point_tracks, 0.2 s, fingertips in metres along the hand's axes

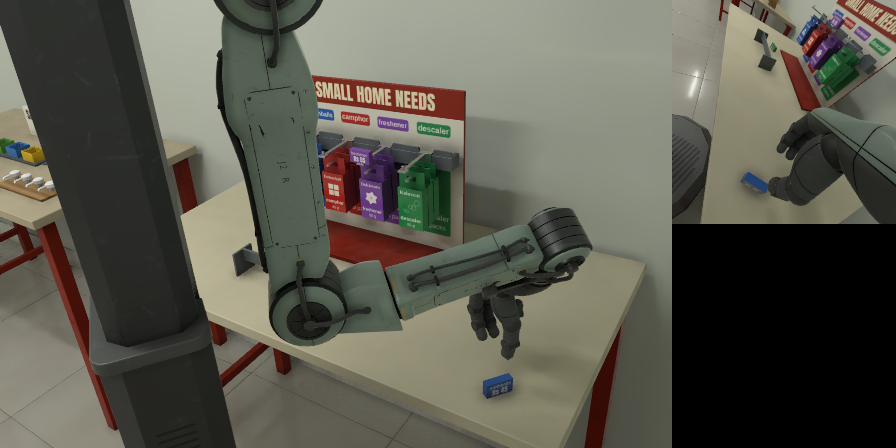R 266 189 1015, 11 91 40, -29 -36 89, 40, tips 19 26 149, 30 86 150, 8 86 150, -13 49 80. Base. Camera 1522, -9 -88 -47
0: (495.6, 274.3, 0.967)
1: (505.9, 347.7, 0.989)
2: (486.8, 328.5, 1.042)
3 thumb: (0.019, 0.026, 0.149)
4 index: (0.030, 0.086, 0.150)
5 middle: (0.008, 0.086, 0.150)
6 ring: (-0.013, 0.049, 0.080)
base: (0.000, 0.000, 0.000)

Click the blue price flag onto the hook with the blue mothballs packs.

0: (501.6, 294.8, 0.950)
1: (509.4, 367.1, 0.980)
2: (490.3, 344.9, 1.031)
6 ring: (-0.013, 0.048, 0.079)
